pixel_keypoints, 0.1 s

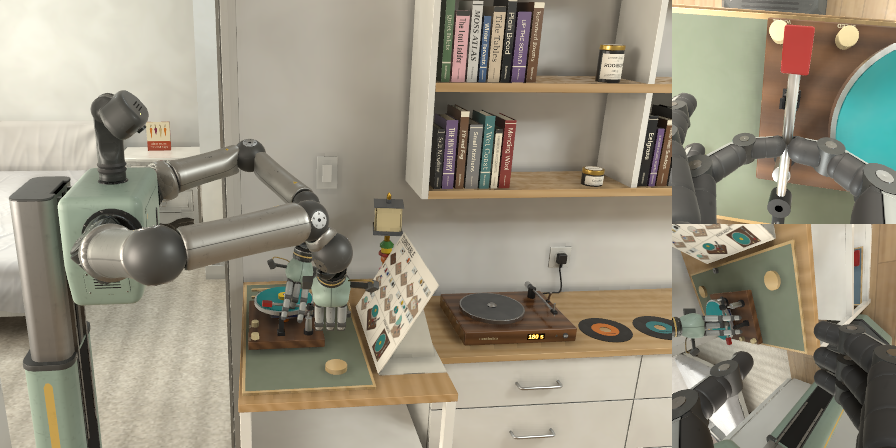R -13 183 1406, -3 55 83, 0 83 -55, 50, tips 0 -35 145, 23 33 147, 0 33 147, -23 33 146. L -132 239 1881, -25 95 18, -14 -22 97, 1, tips 0 12 128, 23 -77 146, 0 -7 130, -23 -77 145. Base. Camera 954, 2 -95 -32

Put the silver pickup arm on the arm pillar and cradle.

R494584501493604500493644502t500500500i500500500m500500500r500500500 L463564499453621496454623501t500495497i500500500m500509495r500500501 B500500500
